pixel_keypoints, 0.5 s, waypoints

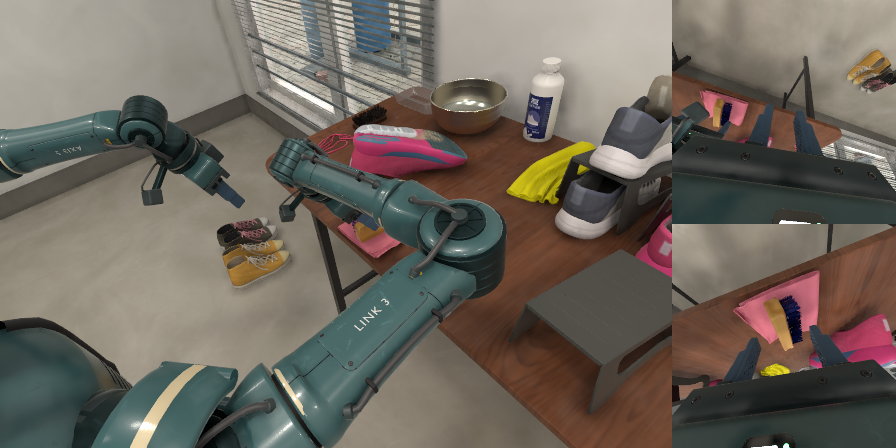R 51 -23 769, 56 34 76, -51 -58 64, 69. L -197 -51 746, 41 47 78, -69 -40 60, 29. Camera 579, -16 -73 -66

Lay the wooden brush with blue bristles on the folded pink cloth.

R474430346531499359503455370 L350403501
